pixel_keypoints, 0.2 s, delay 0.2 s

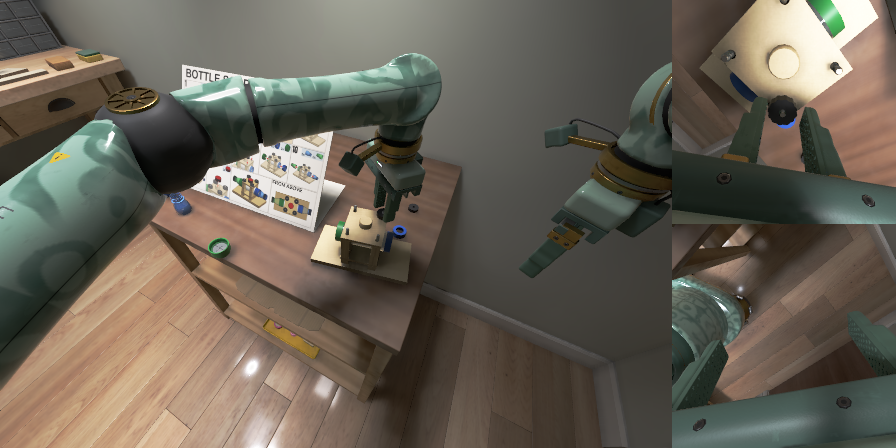R 314 34 369, -1 66 75, 81 -43 40, 108. L 92 -30 484, 0 67 74, -33 -70 63, 31. Base. Head 3 48. Camera 1221, 0 -67 -74

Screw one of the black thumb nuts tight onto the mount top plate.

R784437500 L557396502534473479560481525 B500500500
